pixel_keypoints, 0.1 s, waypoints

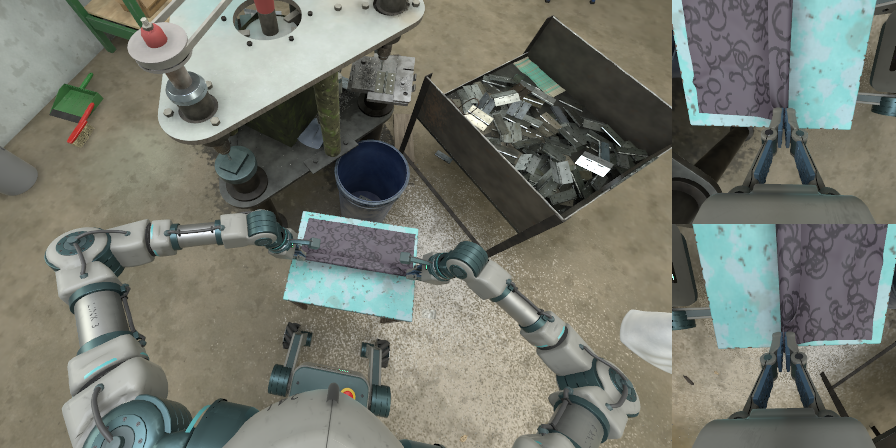R 220 146 797, -29 30 91, 17 -92 36, 2. L -105 93 818, 29 38 88, -17 92 -35, 1. Base. Head 10 69. Camera 1350, 0 -36 -93

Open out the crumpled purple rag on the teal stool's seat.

R597580517572591517573584513 L444543516462563516463557512 B500500500
